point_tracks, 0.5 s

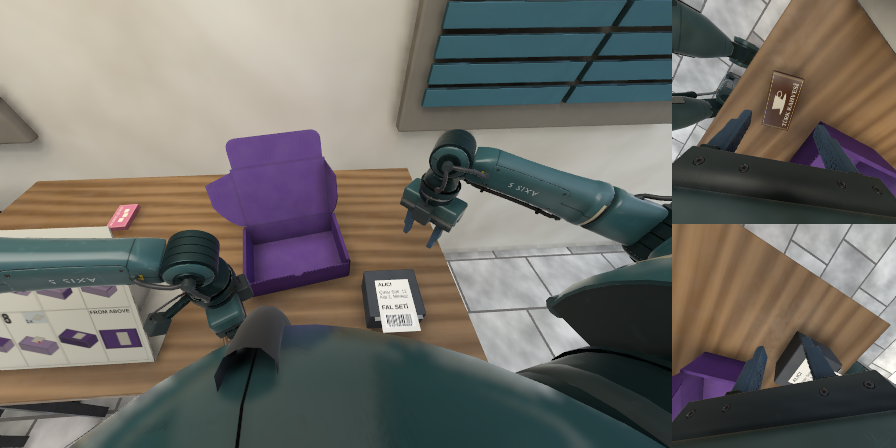R 188 24 554, 0 66 75, 71 53 -46, 50. L -187 183 478, 0 66 75, -50 -65 57, 86. Base. Head -14 49. Camera 1364, 0 -66 -75
0: (434.9, 193.9, 0.464)
1: (405.4, 225.3, 0.570)
2: (432.4, 242.3, 0.538)
10: (216.2, 289.0, 0.388)
11: (231.7, 294.9, 0.509)
12: (246.7, 342.7, 0.448)
base: (0.000, 0.000, 0.000)
head: (-0.251, 0.851)

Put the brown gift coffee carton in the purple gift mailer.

0: (435.1, 194.0, 0.464)
1: (405.6, 225.3, 0.571)
2: (432.4, 242.5, 0.538)
10: (222.7, 301.8, 0.406)
11: (237.5, 303.9, 0.528)
12: (249.7, 352.5, 0.465)
